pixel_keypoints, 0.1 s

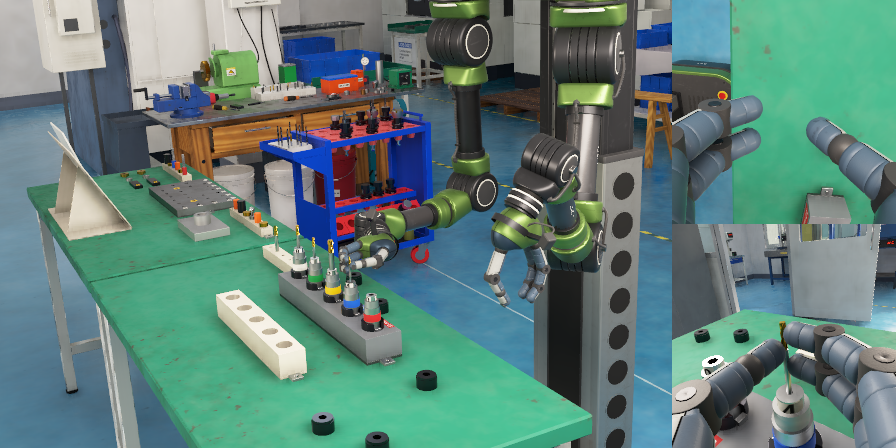R 33 83 1844, -48 28 -83, -87 -9 48, 0, tips 0 -8 146, 12 9 146, -12 9 146. L 307 120 1521, 6 95 29, -89 18 -41, 28, tips 0 23 146, 12 -22 147, -12 -22 147. Base. Camera 781, -6 -95 -29

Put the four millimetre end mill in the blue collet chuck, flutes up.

R540537501519565501511564501t500507497i500494497m500493497 L678503500665609499690599501t500500500i500500500m500499500 B500500500
